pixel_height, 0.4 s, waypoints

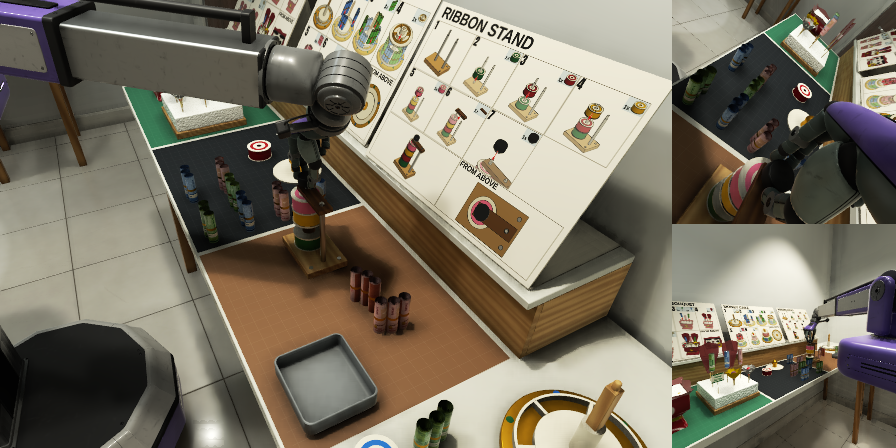R -53 454 723, 1 100 0, -46 0 89, 25, tips 15 27 122, 24 66 123, 7 68 123, -8 28 65, -17 31 57. Base. Camera 616, 0 61 79, 100 0 0

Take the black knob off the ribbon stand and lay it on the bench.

R306173166500478501486t501510497i499493499m500495499r500500499l500500501 B500500500
